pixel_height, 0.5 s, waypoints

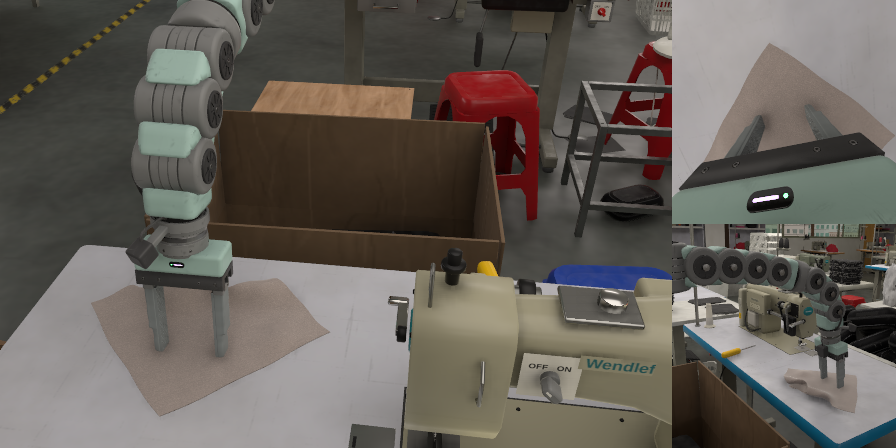R -192 626 664, -2 99 -14, -99 0 14, 70. Base. Camera 641, 0 55 83, 100 0 0

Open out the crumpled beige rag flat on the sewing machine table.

R191342009500499500499 B419500500
